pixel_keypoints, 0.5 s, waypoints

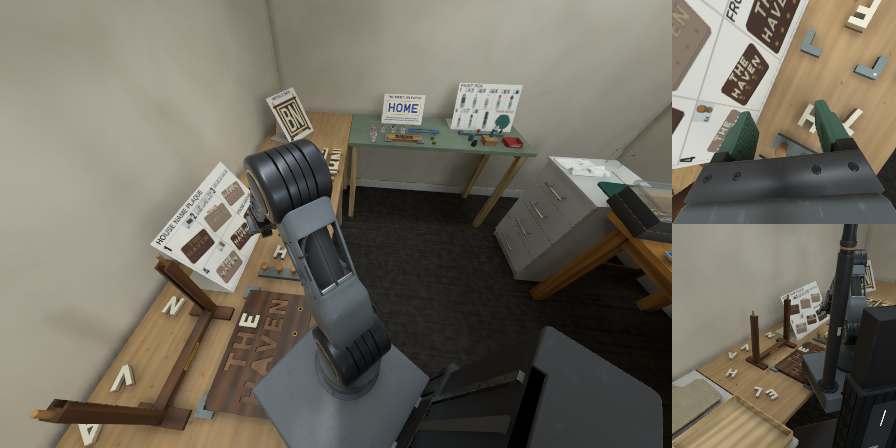R -261 11 799, -33 21 92, 88 -27 38, 70. Base. Head -46 48. Camera 1513, 0 -67 -74

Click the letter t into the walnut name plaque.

R427491499 B539499477
